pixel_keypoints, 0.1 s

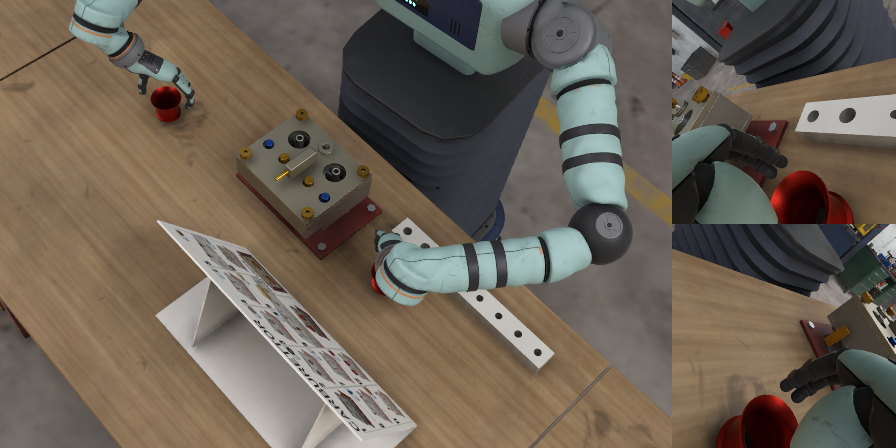R -312 -237 1610, -6 51 86, 97 23 -7, 76, tips 13 -5 104, 18 83 105, 3 84 105. L 89 76 1456, -6 51 86, 17 85 -49, 75, tips 13 5 104, 18 -83 105, 4 -83 105. Base. Camera 2143, 6 -50 -86

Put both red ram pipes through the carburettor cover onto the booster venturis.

R323245504306301503355318503t500500500i500500500m500500500 L559516505558610504545530505t500500500i500500500m500499500 B500500500
